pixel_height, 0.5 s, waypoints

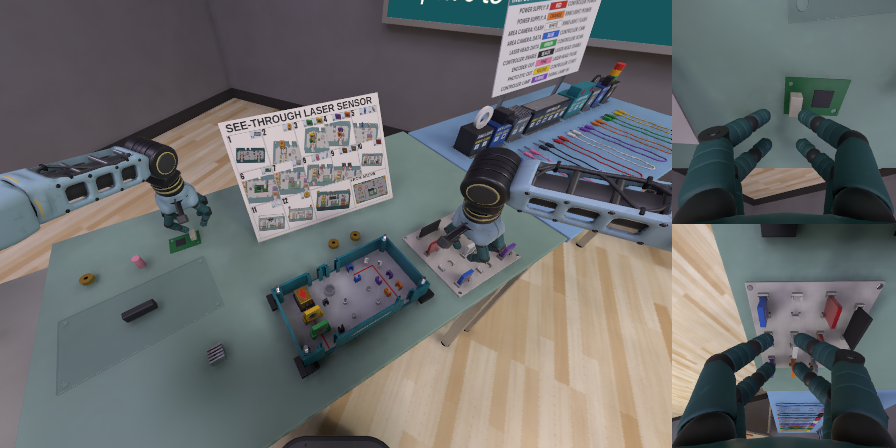R 290 448 352, 28 94 17, -51 0 86, 20, tips 19 -18 131, 19 18 131, -19 18 131, -19 -18 131. L -378 503 480, -10 98 18, -87 0 -49, 28, tips 18 22 131, 19 -22 131, -19 -21 131, -19 22 131. Base. Head 0 47. Camera 549, 0 73 68, 100 0 0

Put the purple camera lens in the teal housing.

R519234081501501499501t500499500i500500500m500500500r500500500 L191219046500500500499t500499501i500500500m500500500r500500500 B500500500 E500500
